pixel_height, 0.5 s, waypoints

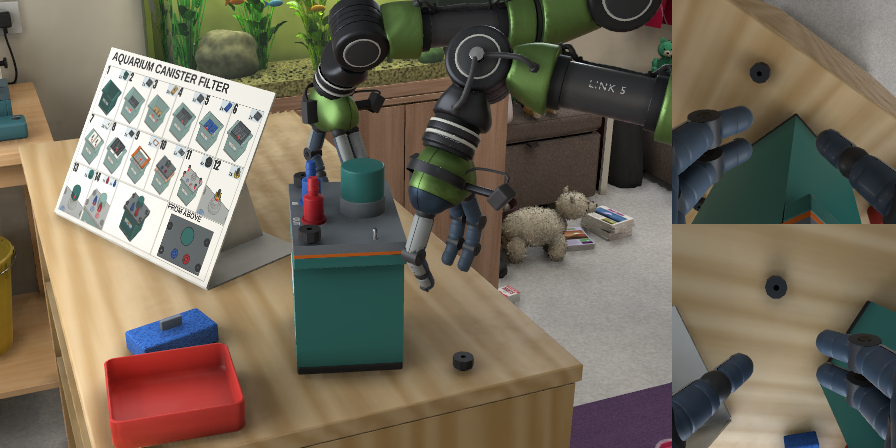R -9 528 1327, 4 99 -10, 59 -11 -80, 40, tips 0 -28 145, 12 29 147, -12 28 146. L 114 513 1039, 3 99 12, -66 11 -74, 40, tips 0 29 145, 12 -28 147, -12 -28 147. Base. Camera 672, -1 40 92, 100 2 0

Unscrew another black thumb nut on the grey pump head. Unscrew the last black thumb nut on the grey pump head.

R313140232500576502501t500499500i500501500m500501500 L341198248500576499501t500500501i500500500m500499500 B500500500
